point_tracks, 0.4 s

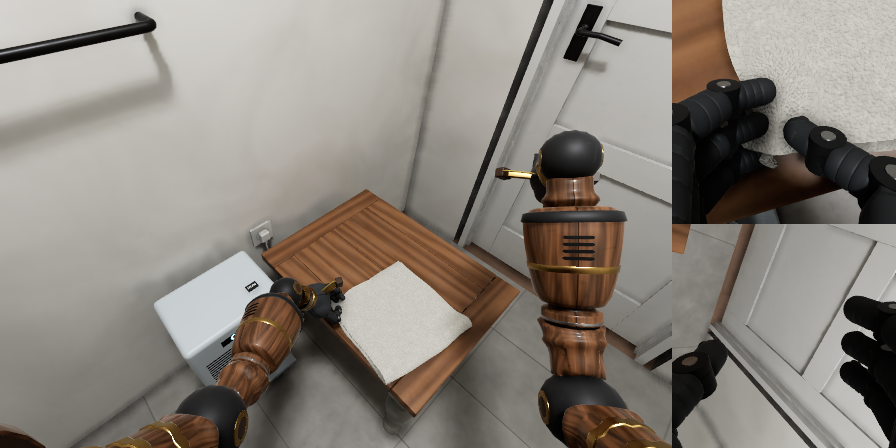R 430 -65 685, 43 12 89, 13 -99 7, 71, tips 0 -45 145, 23 44 147, 0 44 147, -23 44 147. L 3 235 966, 51 31 80, 35 77 -53, 8, tips 0 9 139, 23 -14 144, 0 -17 144, -23 -15 144. Head 3 46. Camera 1332, 0 -70 -72
0: (555.8, 176.5, 0.578)
1: (544.8, 213.1, 0.681)
2: (548.6, 169.0, 0.688)
3: (0.000, -0.045, 0.145)
4: (0.023, 0.044, 0.147)
5: (0.000, 0.044, 0.147)
6: (-0.023, 0.044, 0.147)
10: (312.5, 299.3, 0.870)
11: (337.9, 309.3, 0.959)
12: (334.4, 300.5, 0.974)
13: (0.000, 0.009, 0.139)
14: (0.023, -0.014, 0.144)
15: (0.000, -0.017, 0.144)
16: (-0.023, -0.015, 0.144)
head: (0.050, 0.798)

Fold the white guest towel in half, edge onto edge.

0: (555.4, 176.4, 0.578)
1: (544.6, 213.2, 0.682)
2: (548.4, 169.0, 0.689)
3: (0.000, -0.046, 0.145)
10: (311.1, 298.7, 0.874)
11: (337.1, 311.2, 0.958)
12: (333.3, 298.2, 0.979)
13: (0.000, 0.018, 0.144)
14: (0.023, -0.018, 0.147)
15: (0.000, -0.019, 0.146)
16: (-0.023, -0.017, 0.147)
